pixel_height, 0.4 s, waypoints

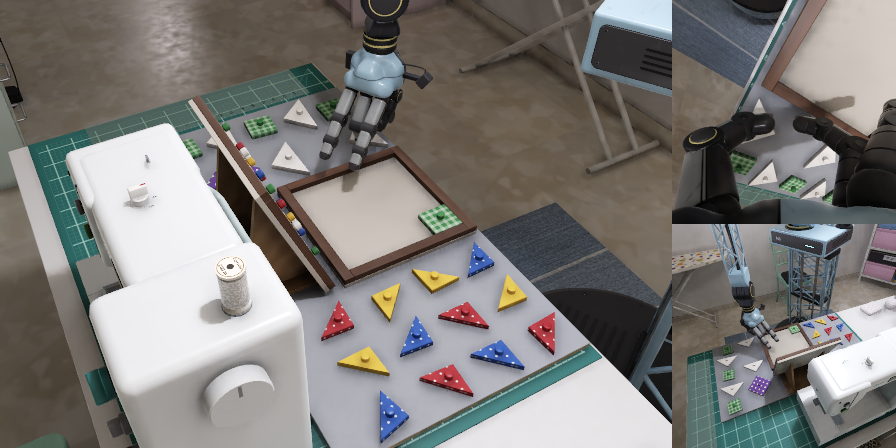R 60 791 1078, -4 100 -7, -53 -7 -85, 21, tips 0 -23 158, 30 125 157, 0 21 160, -30 125 157. Camera 863, -1 69 72, 100 2 0

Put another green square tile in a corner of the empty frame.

R335094066500496500501t500500500i500501500m500500500r500501500
